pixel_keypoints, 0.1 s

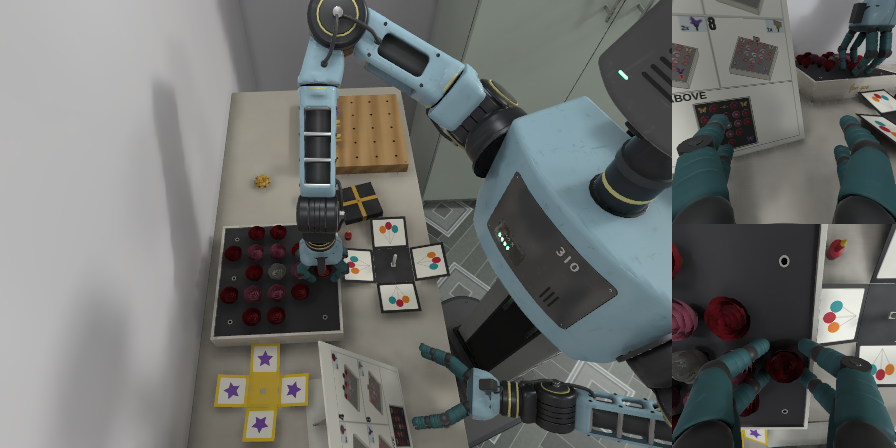R -28 99 891, 1 53 85, 100 -5 2, 29, tips 19 -23 132, 19 23 131, -19 23 131, -19 -22 131. L 166 306 782, -94 -2 33, 20 -83 52, 112, tips 19 66 131, 19 -66 131, -19 -66 131, -19 66 131. Base. Camera 1642, -1 -53 -85

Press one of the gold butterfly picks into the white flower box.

R484522489476565490496563490t500500500i500500501m500499500r500499500 L653755500t500500500i500500500m500500500 B500500500
